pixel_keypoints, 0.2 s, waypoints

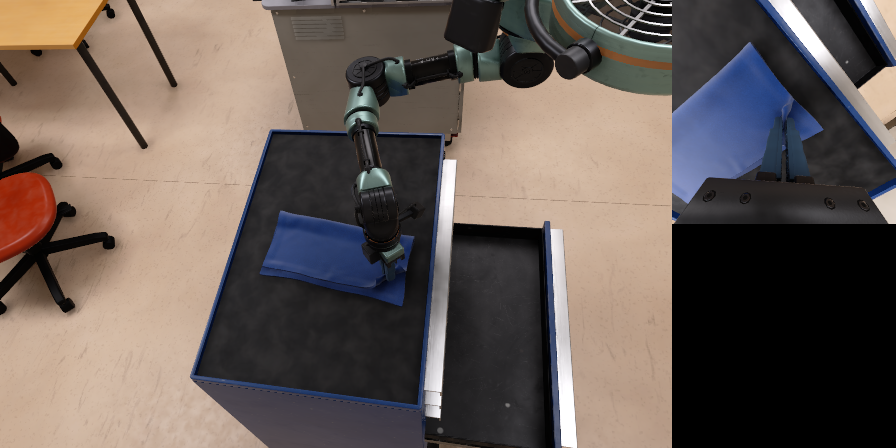R 109 102 1111, 15 55 82, 50 67 -54, 4. Camera 1971, -15 -56 -82

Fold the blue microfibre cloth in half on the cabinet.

R547527500543555510559588490
